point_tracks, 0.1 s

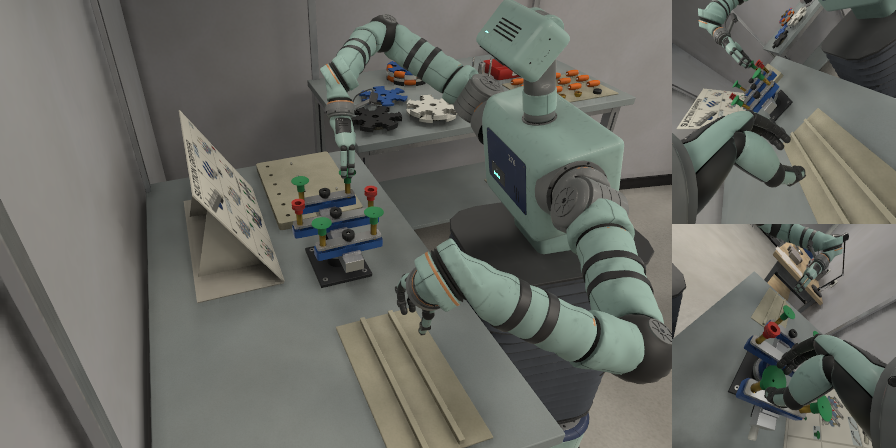R 26 -125 1158, 3 81 59, 1 59 -81, 30, tips 13 19 104, 18 61 105, 3 62 105. L 129 151 829, 3 81 58, 31 55 -78, 36, tips 13 -15 104, 18 -64 105, 3 -63 105. Base. Camera 750, -3 -81 -58
0: (346.0, 118.1, 1.088)
1: (346.4, 162.2, 1.178)
2: (347.1, 173.2, 1.138)
3: (0.013, 0.019, 0.104)
4: (0.018, 0.061, 0.105)
5: (0.003, 0.062, 0.105)
10: (420.2, 259.3, 0.759)
11: (422.5, 328.9, 0.808)
12: (407.7, 305.0, 0.851)
13: (0.013, -0.015, 0.104)
14: (0.018, -0.064, 0.105)
15: (0.003, -0.063, 0.105)
base: (0.000, 0.000, 0.000)

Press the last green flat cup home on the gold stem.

0: (346.0, 117.0, 1.086)
1: (346.3, 160.4, 1.180)
2: (347.1, 173.1, 1.133)
3: (0.013, 0.013, 0.105)
4: (0.018, 0.066, 0.106)
5: (0.003, 0.067, 0.105)
10: (420.2, 259.2, 0.759)
11: (422.5, 328.9, 0.808)
12: (407.6, 304.9, 0.851)
